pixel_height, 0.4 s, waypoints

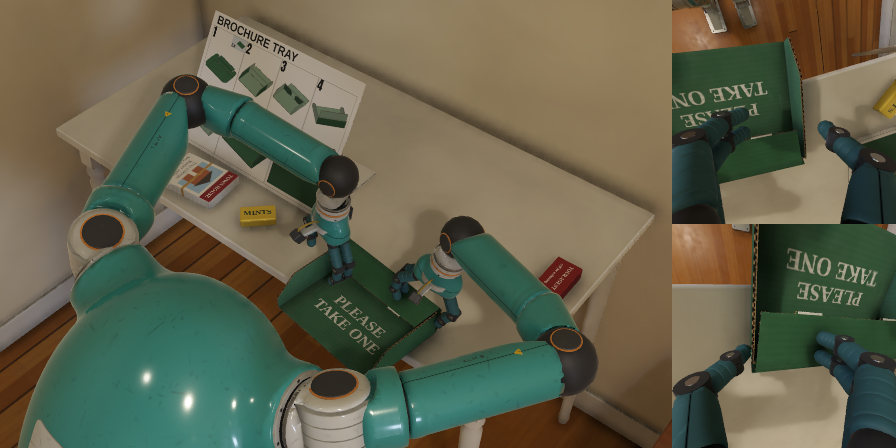R 148 1307 1105, -22 95 20, -76 -30 58, 71, tips 0 -45 146, 12 44 147, -12 42 147. L -27 1278 1195, -11 99 13, -53 -16 83, 76, tips 0 47 145, 12 -46 146, -12 -46 146. Base. Camera 1369, 0 70 71, 100 0 0

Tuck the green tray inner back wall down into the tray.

R420306055498500499485t500502500i500500500m500492500 L337255091495544500470t500484500i500517500m500517500
